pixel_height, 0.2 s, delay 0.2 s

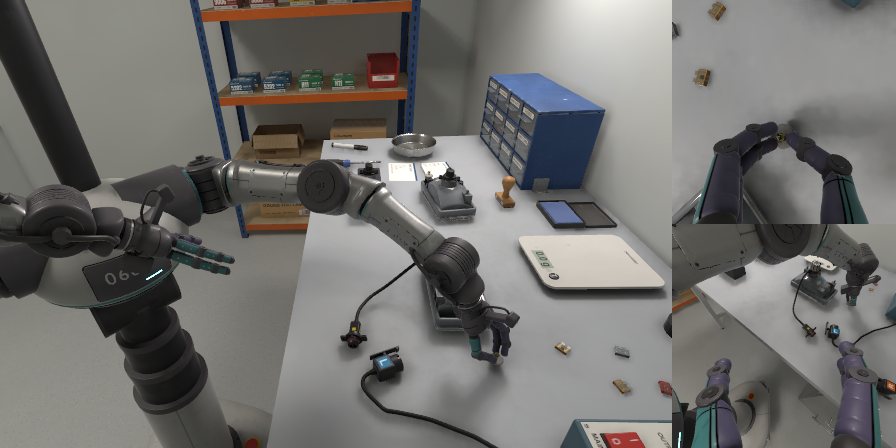R -186 305 416, 65 61 45, 65 -13 -75, 83, tips 0 -50 96, 8 49 97, -8 49 97. L 223 505 391, 44 87 -23, -75 21 -63, 6, tips 0 7 94, 8 -11 95, -8 -10 96. Camera 528, -3 54 84, 100 5 0

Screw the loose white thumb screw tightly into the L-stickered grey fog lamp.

R208251223 L494354022500500500506t500506502i500500501m500498501
